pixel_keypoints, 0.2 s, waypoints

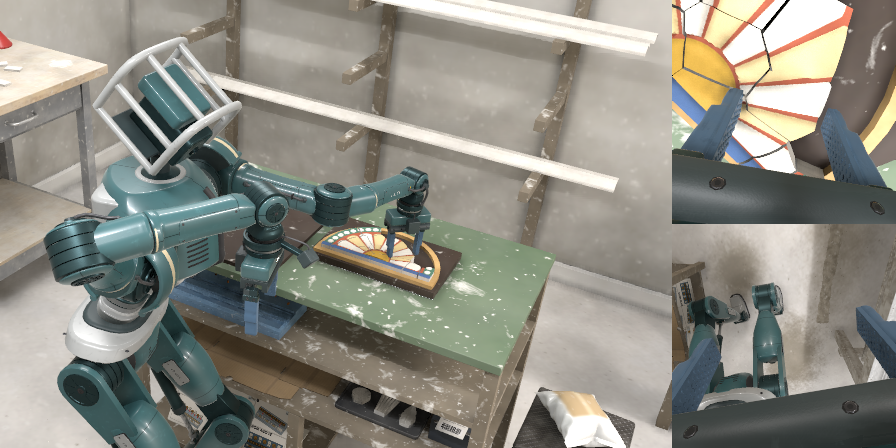R -132 147 1385, -8 86 50, -20 48 -86, 110. L 178 71 2091, -8 86 50, 95 -8 31, 64. Base. Camera 1965, 8 -86 -50

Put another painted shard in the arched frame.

L571479500579535499552539501 B500500500
